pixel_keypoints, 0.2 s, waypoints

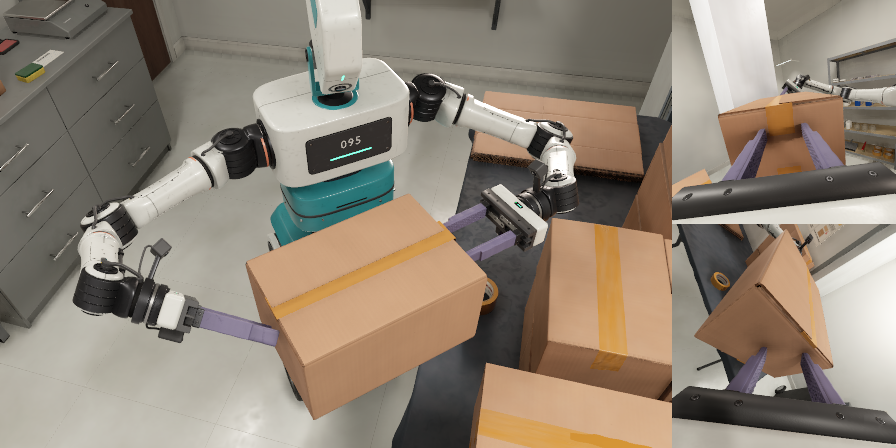R -111 175 882, 92 30 25, 28 -8 -96, 63. L 200 40 984, -88 38 -29, -47 -61 63, 64. Base. Camera 1248, -6 -70 -71

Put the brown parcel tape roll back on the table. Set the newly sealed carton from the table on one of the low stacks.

R365628504435650507445658503 L658496499591514497619556500 B504500513
